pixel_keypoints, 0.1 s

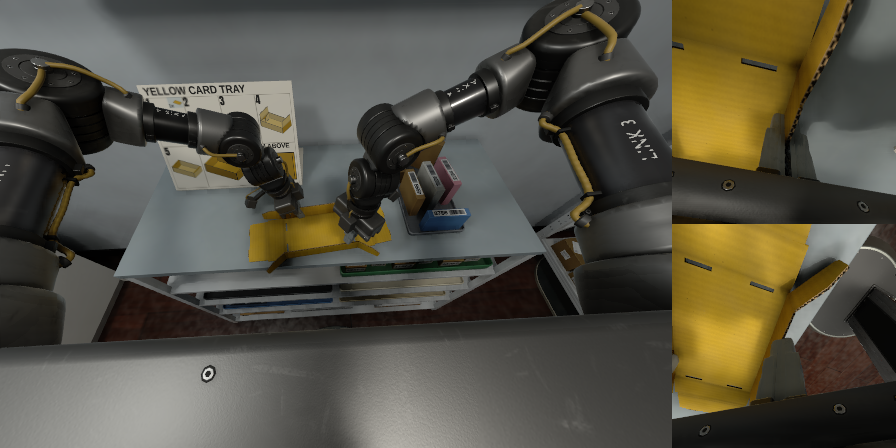R 34 36 574, -16 59 79, 67 66 -35, 0. L -109 -33 682, 27 46 84, -17 -84 52, 2. Base. Head -3 58. Camera 582, 0 -53 -85

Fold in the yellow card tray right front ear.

R526477494512518495519525497 L446451513463482508464488515 B500500500
